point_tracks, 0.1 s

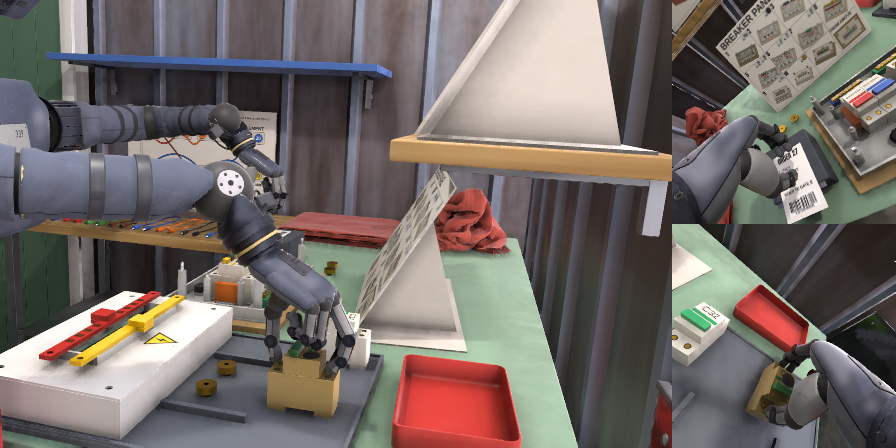R -38 161 708, -5 98 19, 97 9 -21, 56, tips 15 11 124, 23 83 125, 7 82 125, -10 41 65, -22 40 58. L -168 -40 1349, -5 98 19, -98 -9 20, 25, tips 15 -27 124, 24 -67 125, 6 -67 126, -10 -40 66, -22 -39 59. Base. Camera 1192, 5 -98 -19
0: (308.5, 259.6, 0.685)
1: (274.5, 350.8, 0.716)
2: (334.5, 359.5, 0.700)
3: (0.015, 0.011, 0.124)
4: (0.023, 0.083, 0.125)
5: (0.007, 0.082, 0.125)
6: (-0.010, 0.041, 0.065)
7: (-0.022, 0.040, 0.058)
10: (264.1, 154.0, 1.326)
11: (253.2, 204.9, 1.354)
12: (271.8, 206.7, 1.345)
13: (0.015, -0.027, 0.124)
14: (0.024, -0.067, 0.125)
15: (0.006, -0.067, 0.126)
16: (-0.010, -0.040, 0.066)
17: (-0.022, -0.039, 0.059)
base: (0.000, 0.000, 0.000)

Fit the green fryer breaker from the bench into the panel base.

0: (308.7, 257.3, 0.685)
1: (274.6, 348.6, 0.715)
2: (334.9, 357.3, 0.699)
3: (0.015, 0.012, 0.124)
6: (-0.010, 0.040, 0.065)
7: (-0.021, 0.040, 0.058)
10: (264.1, 154.0, 1.326)
11: (253.2, 204.9, 1.354)
12: (271.9, 206.7, 1.345)
13: (0.015, -0.026, 0.124)
15: (0.006, -0.066, 0.126)
17: (-0.021, -0.040, 0.059)
